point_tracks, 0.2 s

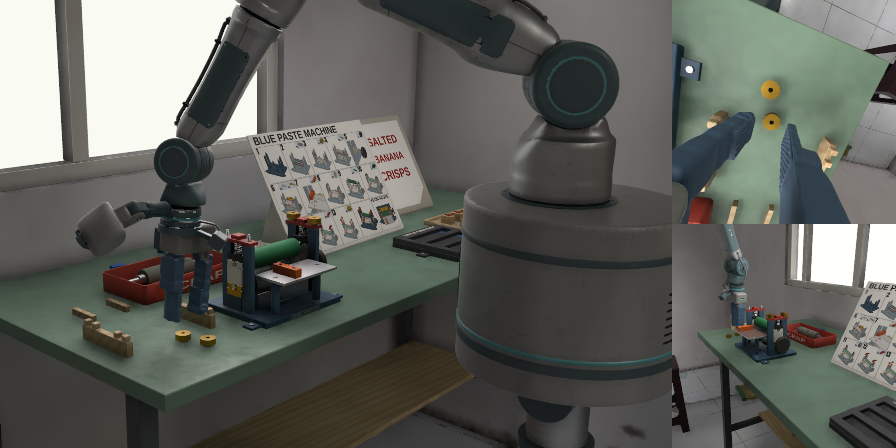R -261 144 1371, -9 98 16, -63 7 -78, 37. Camera 533, 2 -97 -24
0: (178.5, 239.4, 1.352)
1: (187.5, 309.3, 1.393)
2: (160.2, 314.6, 1.349)

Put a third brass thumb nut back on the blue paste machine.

0: (178.4, 241.5, 1.353)
1: (187.4, 311.3, 1.394)
2: (160.1, 316.7, 1.350)
